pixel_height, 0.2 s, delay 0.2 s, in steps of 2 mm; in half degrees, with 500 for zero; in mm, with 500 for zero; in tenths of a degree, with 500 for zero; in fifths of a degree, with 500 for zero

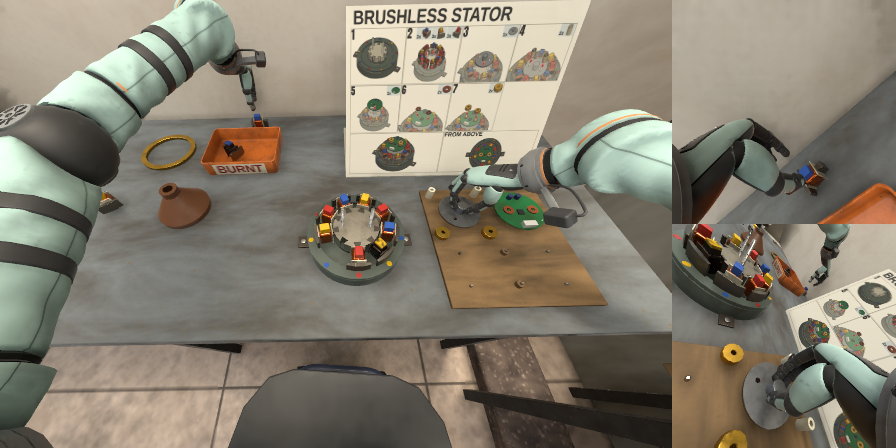R 241 353 266, 0 100 0, -72 0 70, 12, tips 14 27 104, 20 51 105, 6 52 105. L -217 311 575, 0 100 -1, 11 -1 -99, 17, tips 13 -19 105, 13 -60 105, 5 -37 62. Base. Head 3 41. Camera 1229, -1 84 54, 100 2 0

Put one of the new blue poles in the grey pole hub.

R462205438500500500488t502515495i498491497m500494498 L254108449501500500501t500500500i500500500m500500500 B500500500 E500500
